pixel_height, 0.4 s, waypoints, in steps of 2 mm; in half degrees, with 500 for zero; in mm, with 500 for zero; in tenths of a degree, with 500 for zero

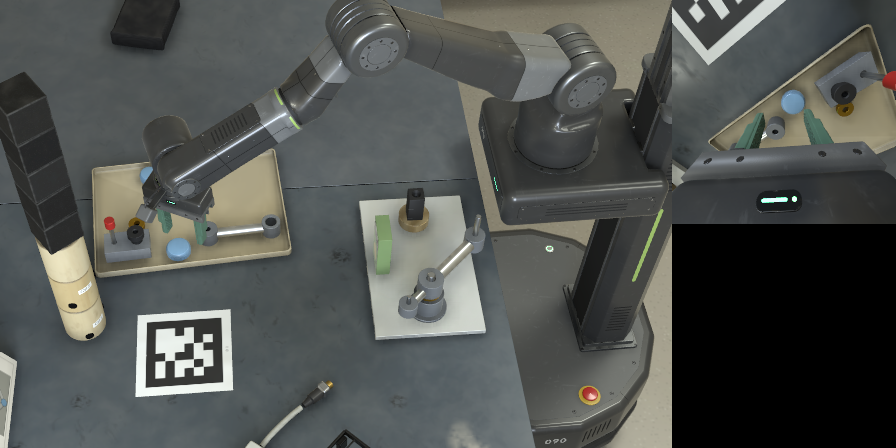R -244 1522 1169, 1 100 0, -93 1 38, 56. Base. Camera 2353, 1 79 61, 100 -1 0

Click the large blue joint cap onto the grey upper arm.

R175232409500500501500 B500500500
